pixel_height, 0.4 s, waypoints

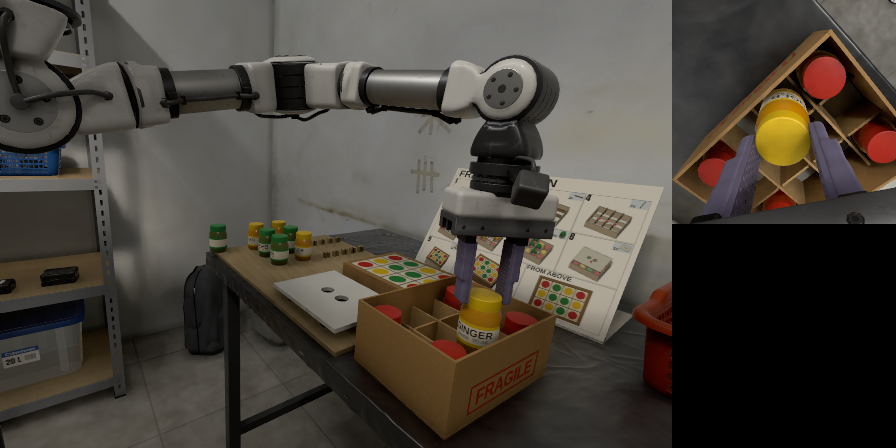R 185 158 376, 0 100 0, -100 0 -6, 40. Base. Camera 302, 1 22 98, 100 -6 0

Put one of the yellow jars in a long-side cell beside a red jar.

R482295138500500500460
